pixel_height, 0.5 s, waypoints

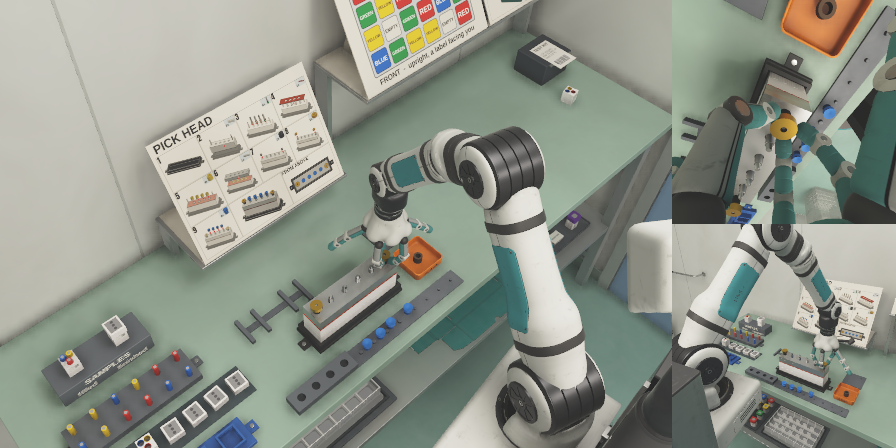R 107 1283 953, 0 100 -1, 22 -1 -98, 24, tips 0 -19 147, 113 -36 129, 12 16 147, -13 17 147, -113 -36 129. Camera 1409, 0 78 63, 100 0 0

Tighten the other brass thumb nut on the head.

R384253127501513500482t500512493i489503509m494492495r507492495l508503508
